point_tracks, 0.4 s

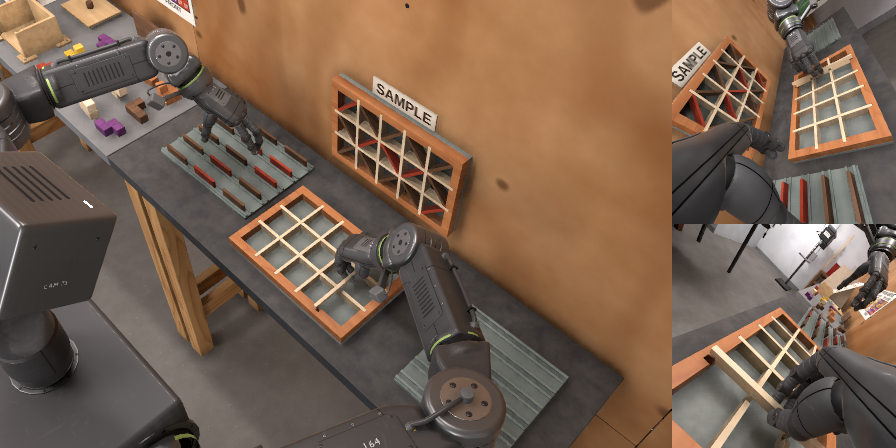R 26 90 1156, -9 57 82, -75 -58 32, 1, tips 13 33 104, 18 48 104, 3 47 102, -9 33 55, -17 33 50. L -195 -149 1220, 0 63 77, -97 -20 16, 81, tips 13 11 103, 20 -89 104, 6 -90 105, -8 -33 56, -18 -33 50. Base. Camera 995, 0 -63 -78
0: (358.0, 236.8, 1.058)
1: (354.6, 278.6, 1.152)
2: (345.2, 271.2, 1.159)
3: (0.013, 0.033, 0.104)
4: (0.018, 0.048, 0.104)
5: (0.003, 0.047, 0.102)
6: (-0.009, 0.033, 0.055)
7: (-0.017, 0.033, 0.050)
10: (220.5, 90.6, 1.127)
11: (203.6, 136.9, 1.228)
12: (254.9, 147.0, 1.212)
13: (0.013, 0.011, 0.103)
14: (0.020, -0.089, 0.104)
15: (0.006, -0.090, 0.105)
16: (-0.008, -0.033, 0.056)
17: (-0.018, -0.033, 0.050)
base: (0.000, 0.000, 0.000)

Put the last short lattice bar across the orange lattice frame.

0: (360.2, 235.6, 1.063)
1: (354.6, 278.8, 1.156)
2: (345.9, 271.9, 1.162)
3: (0.014, 0.044, 0.100)
4: (0.018, 0.042, 0.102)
5: (0.003, 0.043, 0.100)
7: (-0.018, 0.033, 0.050)
10: (220.4, 90.6, 1.127)
11: (203.5, 136.9, 1.228)
12: (254.8, 147.0, 1.212)
13: (0.013, 0.010, 0.103)
14: (0.019, -0.089, 0.104)
